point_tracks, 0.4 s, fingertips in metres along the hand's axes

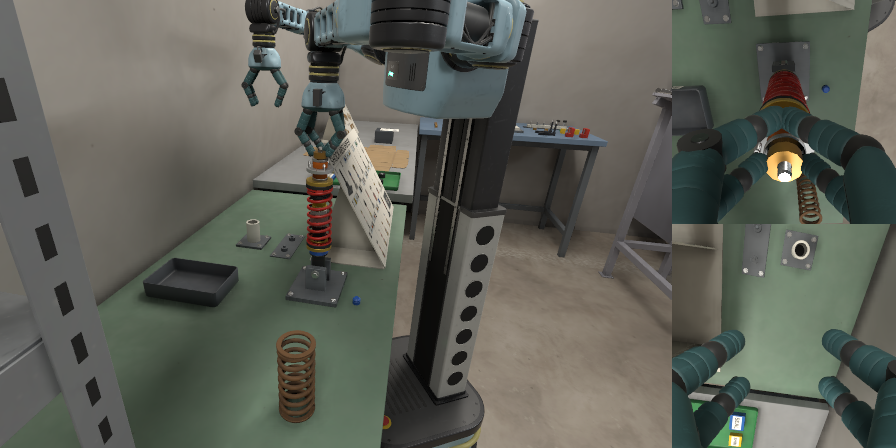R -193 -341 1036, -3 91 40, -100 -4 1, 50, tips 19 -33 131, 19 33 131, -19 33 131, -19 -33 131. L -28 -160 795, -3 91 41, 97 13 -22, 0, tips 18 4 130, 19 -6 130, -19 -18 130, -19 19 130. Base. Camera 511, 3 -91 -40
0: (263.4, 52.3, 0.988)
1: (277.9, 100.3, 1.036)
2: (252.8, 99.4, 1.037)
3 thumb: (0.019, -0.033, 0.131)
4 index: (0.019, 0.033, 0.131)
5 middle: (-0.019, 0.033, 0.131)
6 ring: (-0.019, -0.033, 0.131)
10: (322.6, 88.0, 0.747)
11: (326.1, 148.3, 0.793)
12: (317.1, 147.5, 0.798)
13 thumb: (0.018, 0.004, 0.130)
14 index: (0.019, -0.006, 0.130)
15 middle: (-0.019, -0.018, 0.130)
16 ring: (-0.019, 0.019, 0.130)
base: (0.000, 0.000, 0.000)

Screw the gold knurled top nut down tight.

0: (263.5, 52.2, 0.989)
1: (278.1, 100.3, 1.037)
2: (252.8, 99.4, 1.037)
10: (326.1, 88.5, 0.746)
11: (328.9, 149.1, 0.789)
12: (321.2, 147.7, 0.799)
13 thumb: (0.018, -0.018, 0.117)
14 index: (0.019, 0.026, 0.107)
15 middle: (-0.019, 0.014, 0.113)
16 ring: (-0.019, -0.013, 0.113)
